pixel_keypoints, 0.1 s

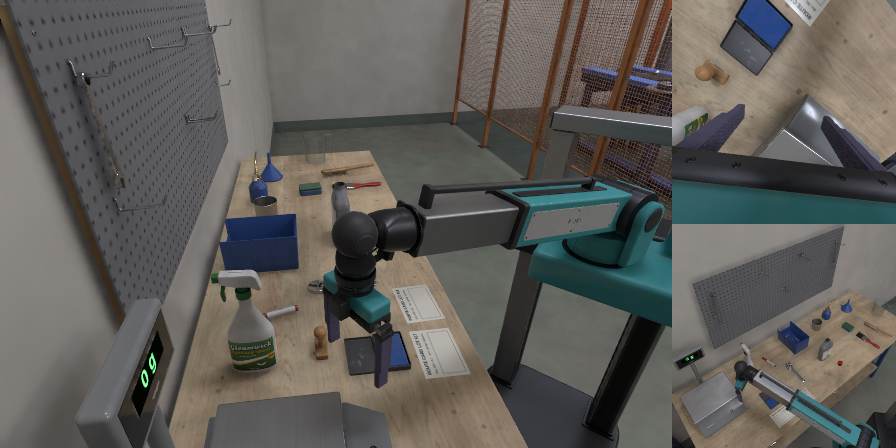R 38 250 767, 3 87 49, 61 37 -70, 128. Camera 1659, -3 -87 -49

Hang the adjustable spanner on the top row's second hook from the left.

R513596579495634573536700576
